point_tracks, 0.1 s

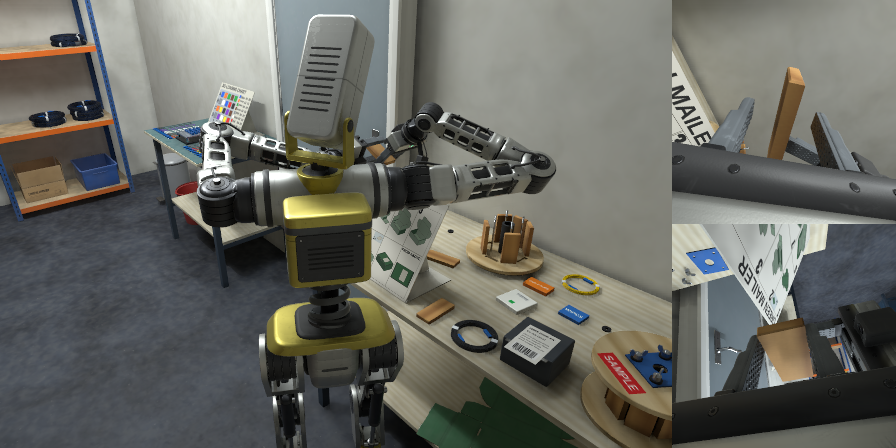R 153 -195 1390, -42 38 83, -79 29 -53, 45. L 122 -223 1418, 79 -29 53, 24 -66 -71, 62. Base. Camera 1620, -2 -89 -46
0: (409.4, 134.8, 1.290)
1: (395.1, 154.2, 1.407)
2: (378.7, 158.9, 1.372)
10: (344.2, 157.3, 1.354)
11: (379.7, 137.7, 1.389)
12: (371.6, 158.9, 1.448)
base: (0.000, 0.000, 0.000)

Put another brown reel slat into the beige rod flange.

0: (409.5, 134.8, 1.291)
1: (393.9, 154.5, 1.404)
2: (380.1, 158.5, 1.375)
10: (344.2, 157.3, 1.354)
11: (377.7, 143.1, 1.403)
12: (373.5, 153.9, 1.433)
